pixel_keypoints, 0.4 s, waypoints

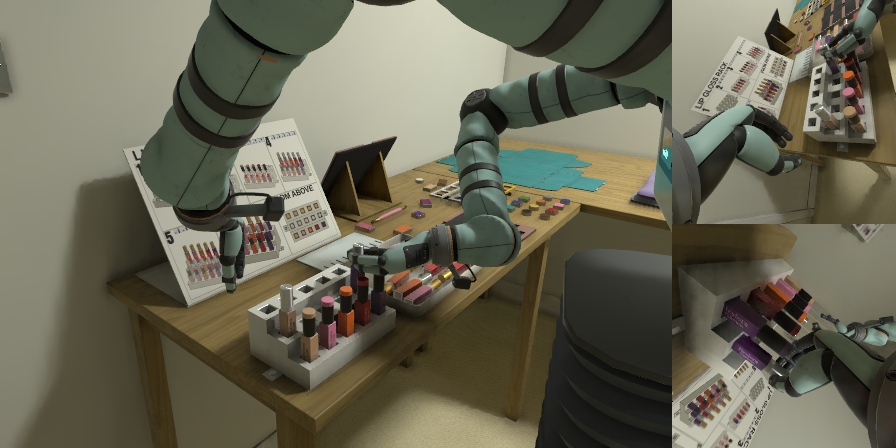R 40 50 803, -73 -8 68, -67 27 -69, 13, tips 13 28 104, 17 53 104, 3 54 105. L -130 67 625, 1 93 37, 6 37 -93, 21, tips 13 -22 104, 18 -56 105, 4 -56 105. Base. Camera 466, 0 -93 -37

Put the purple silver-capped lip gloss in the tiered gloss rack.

R586562502528544497520550507t501513496i499492498m500495498 L388441501394590497400564504t500500500i500500500m500500500 B500500500
